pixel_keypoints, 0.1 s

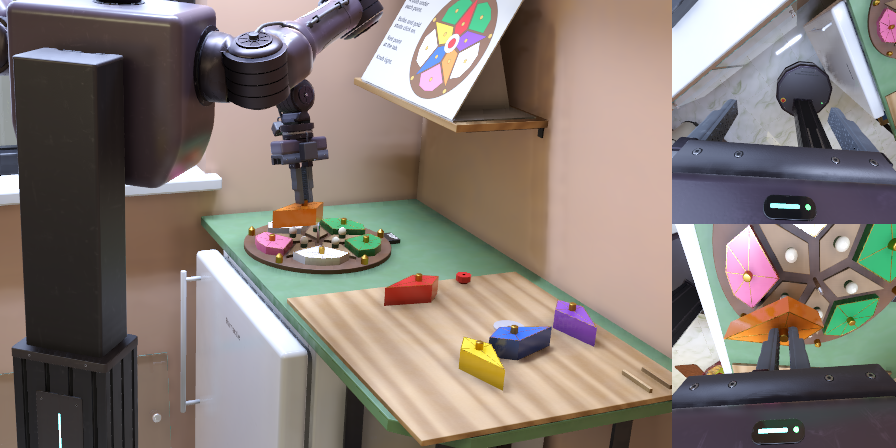R -66 -55 2130, 9 99 12, 82 -14 56, 11. L -476 -336 1998, -5 95 31, 96 13 -24, 110. Base. Camera 755, 5 -95 -32

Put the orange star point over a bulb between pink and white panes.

R460372498464460500470457499 L253148500285244500225236500 B500500500
